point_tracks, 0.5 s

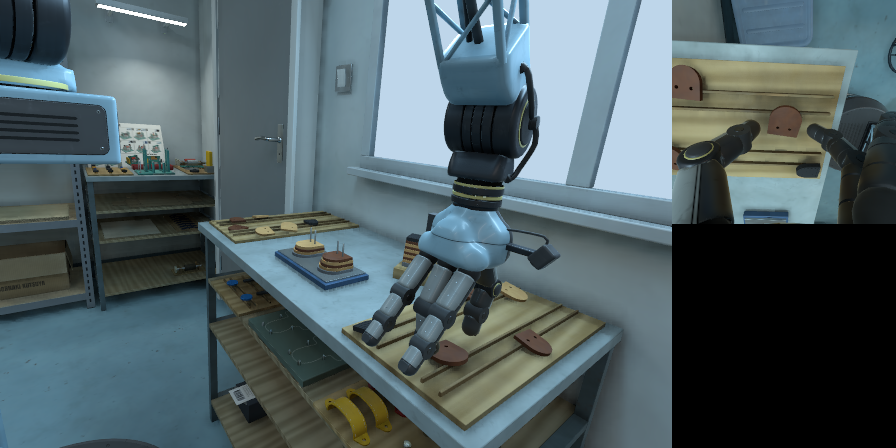R 161 146 485, -7 96 25, -81 9 -58, 63, tips 0 -45 176, 30 122 159, 0 42 178, -30 124 158. Base. Camera 307, 7 -96 -25
0: (466.5, 246.3, 0.455)
1: (469.5, 321.0, 0.510)
2: (432.2, 337.1, 0.461)
3: (0.000, -0.045, 0.176)
4: (0.030, 0.122, 0.159)
5: (0.000, 0.042, 0.178)
6: (-0.030, 0.124, 0.158)
base: (0.000, 0.000, 0.000)

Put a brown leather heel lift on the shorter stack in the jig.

0: (464.0, 256.6, 0.458)
1: (465.1, 331.0, 0.509)
2: (432.5, 345.2, 0.468)
3: (0.000, -0.041, 0.176)
4: (0.030, 0.123, 0.158)
5: (0.000, 0.037, 0.178)
6: (-0.030, 0.124, 0.157)
